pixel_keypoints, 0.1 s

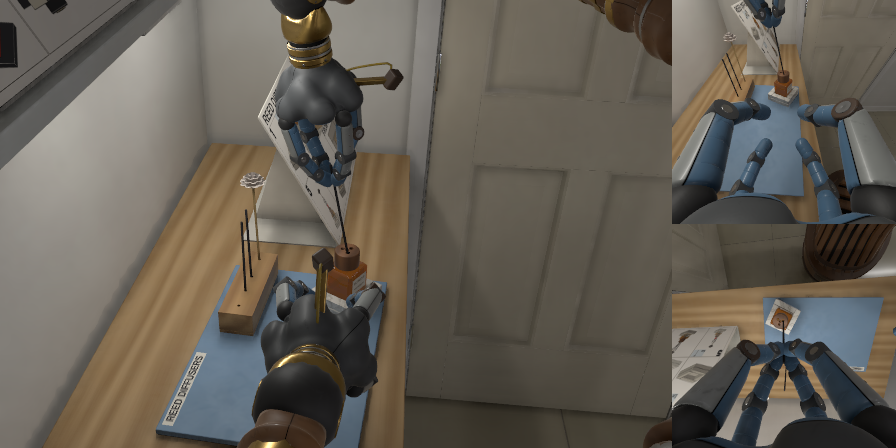R -6 -78 1091, 15 81 56, -80 43 -41, 0, tips 0 -10 179, 10 -1 179, 0 10 180, -9 -1 180. L -8 127 927, 9 -13 99, 75 -64 -16, 60, tips 0 40 179, 40 0 179, 0 -40 179, -40 0 179. Camera 787, 2 -85 -53

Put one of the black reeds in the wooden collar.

R482318502499422501491429502t500503498i493499496m500496498r507499496 L482690500516619500471673500t500500500i500500500m500500500r500500500
